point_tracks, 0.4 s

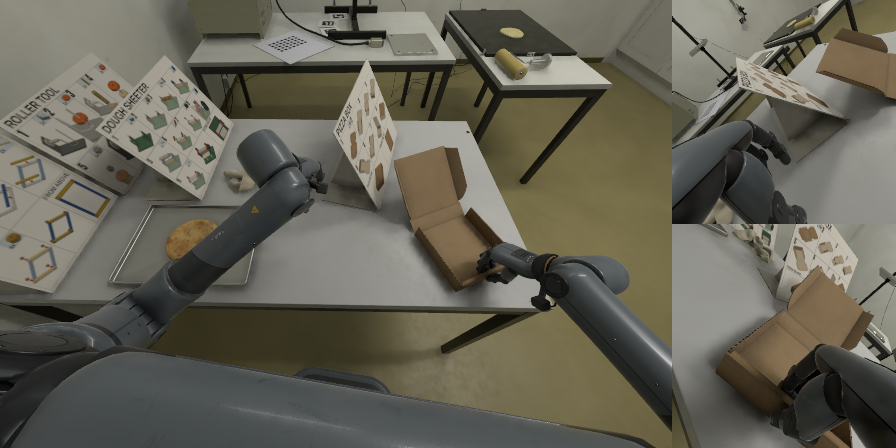R 390 128 661, -2 55 83, -44 -75 49, 3, tips 17 36 123, 24 56 124, 6 55 124, -13 55 121. L -61 -65 610, 0 58 81, -29 78 -55, 33, tips 17 -13 124, 27 -80 125, 6 -44 75, -13 -41 66. Base. Camera 1363, 0 -58 -82
0: (513.9, 251.2, 0.561)
1: (489.4, 276.5, 0.655)
2: (482.8, 268.8, 0.666)
3: (0.017, 0.036, 0.123)
4: (0.024, 0.056, 0.124)
5: (0.006, 0.055, 0.124)
6: (-0.013, 0.055, 0.121)
10: (304.4, 155.5, 0.512)
11: (305.6, 203.7, 0.596)
12: (313.1, 187.8, 0.625)
13: (0.017, -0.013, 0.124)
14: (0.027, -0.080, 0.125)
15: (0.006, -0.044, 0.075)
16: (-0.013, -0.041, 0.066)
base: (0.000, 0.000, 0.000)

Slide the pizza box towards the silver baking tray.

0: (496.5, 259.0, 0.550)
1: (473.0, 283.1, 0.645)
2: (469.5, 275.7, 0.656)
3: (0.020, 0.063, 0.111)
4: (0.023, 0.041, 0.118)
5: (0.006, 0.047, 0.120)
6: (-0.013, 0.051, 0.119)
10: (304.6, 155.7, 0.513)
11: (305.7, 203.8, 0.596)
12: (313.3, 187.8, 0.625)
